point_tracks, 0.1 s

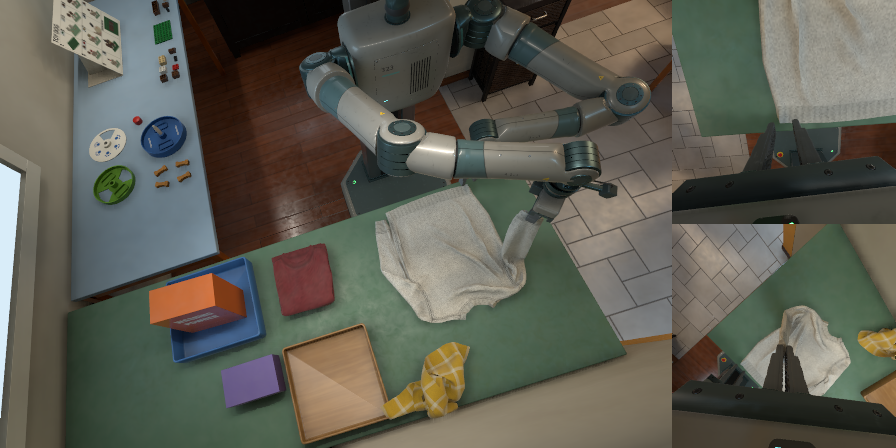R 505 -20 949, 16 37 91, -51 82 -25, 5. L 453 -153 1271, 16 37 91, -93 38 1, 32. Base. Camera 1244, -16 -37 -91
0: (549.5, 194.3, 0.839)
1: (533.8, 211.3, 0.952)
2: (530.1, 219.1, 0.946)
10: (473.5, 159.9, 1.162)
11: (460.0, 181.2, 1.271)
12: (474.0, 175.6, 1.271)
base: (0.000, 0.000, 0.000)

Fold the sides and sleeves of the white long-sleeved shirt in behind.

0: (549.4, 194.4, 0.839)
1: (533.8, 211.1, 0.952)
2: (529.9, 219.4, 0.945)
10: (473.4, 161.0, 1.166)
11: (460.0, 182.1, 1.276)
12: (473.9, 176.5, 1.276)
